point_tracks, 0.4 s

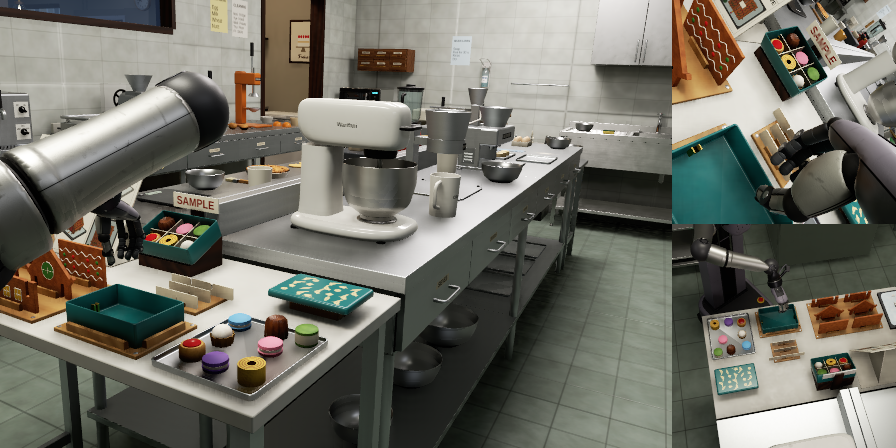R -378 55 1002, -4 97 24, 24 -23 94, 22, tips 12 22 104, 18 56 105, 3 56 105, -10 57 102. Base. Camera 441, 4 -97 -25
0: (112.6, 186.2, 0.973)
1: (109.0, 258.0, 0.983)
2: (123.5, 251.3, 1.022)
3: (0.012, 0.022, 0.104)
4: (0.018, 0.056, 0.105)
5: (0.003, 0.056, 0.105)
6: (-0.010, 0.057, 0.102)
base: (0.000, 0.000, 0.000)

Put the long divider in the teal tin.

0: (165.2, 193.8, 1.072)
1: (160.2, 258.7, 1.083)
2: (174.5, 252.8, 1.121)
3: (0.012, 0.022, 0.105)
5: (0.003, 0.057, 0.105)
6: (-0.010, 0.058, 0.102)
